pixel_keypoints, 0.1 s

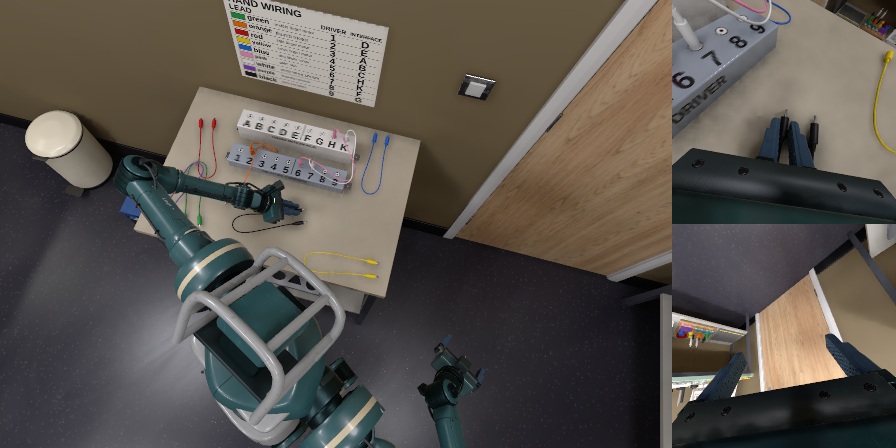R 350 360 1207, 50 -19 85, -68 -69 24, 110. L -133 -47 1433, 68 15 72, 16 92 -35, 13. Base. Camera 1344, 3 -35 -93

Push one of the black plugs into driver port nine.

L430467500459481501458473498 B500500500
